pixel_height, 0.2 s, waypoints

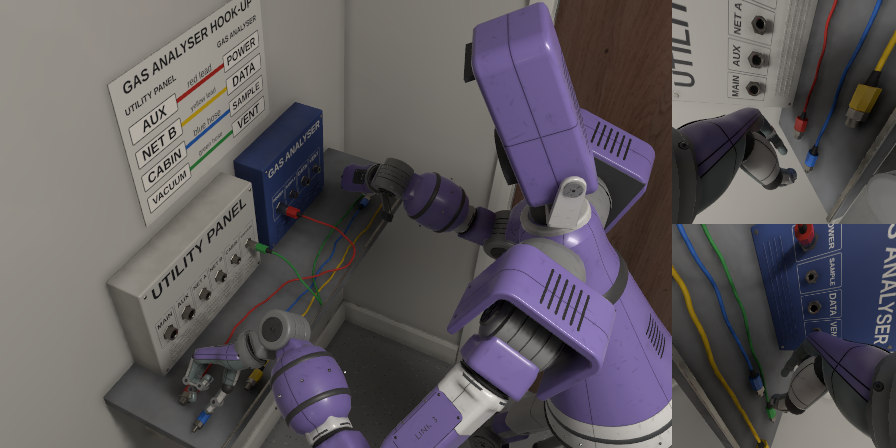R 63 1050 1244, 24 73 64, -94 2 33, 18, tips 15 24 125, 15 69 126, 6 43 74, -10 40 66. L -246 1050 656, -40 73 -55, 80 -1 -60, 13, tips 15 -27 124, 15 -66 126, 6 -43 74, -10 -40 66. Base. Camera 1108, 0 68 73, 100 0 0

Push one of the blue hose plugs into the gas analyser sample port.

R363190052500498500497t500503499i500497499m500500500r500500499 L201402052500500500499t500500500i500500500m500500499r500500500 B500500500
